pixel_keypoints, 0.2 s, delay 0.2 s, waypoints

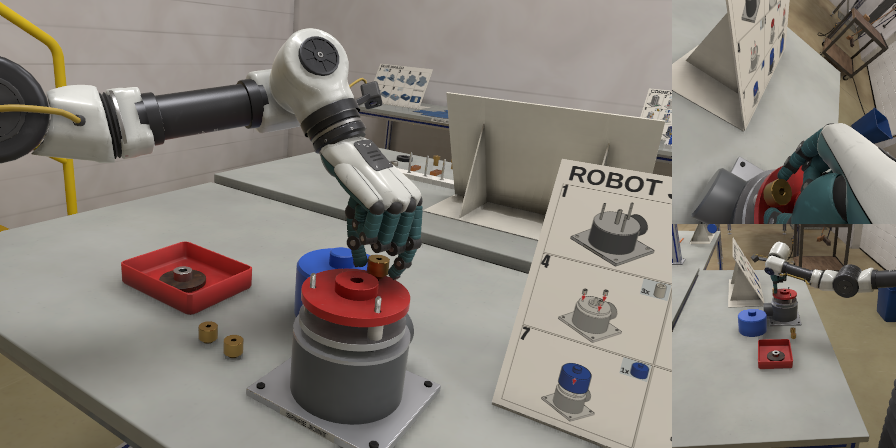R 48 42 604, -7 94 34, 80 26 -55, 17, tips 13 24 124, 15 68 125, 6 45 64, -10 42 56, -21 41 51. Base. Camera 387, 8 -94 -33

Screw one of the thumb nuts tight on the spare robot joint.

R553398500528547499556562501t501499500i500501500m500498508r500499507l500498505 B500500500
